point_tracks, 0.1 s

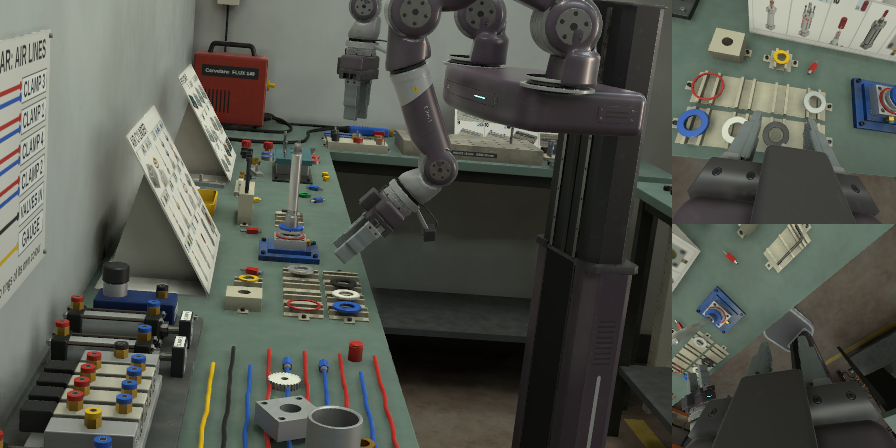R 41 -234 2233, -9 97 22, 44 -16 88, 40. L 13 44 1888, -74 65 14, -3 -24 97, 60. Base. Camera 543, 9 -97 -22
0: (359.8, 55.3, 2.206)
1: (348.6, 113.4, 2.207)
2: (360.5, 111.3, 2.260)
10: (392.8, 203.8, 1.871)
11: (341.7, 242.1, 1.927)
12: (343.1, 253.8, 1.848)
base: (0.000, 0.000, 0.000)

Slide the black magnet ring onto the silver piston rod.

0: (359.7, 55.3, 2.207)
1: (348.5, 113.4, 2.207)
2: (360.4, 111.4, 2.260)
10: (394.4, 205.0, 1.867)
11: (342.5, 243.8, 1.920)
12: (345.2, 255.2, 1.842)
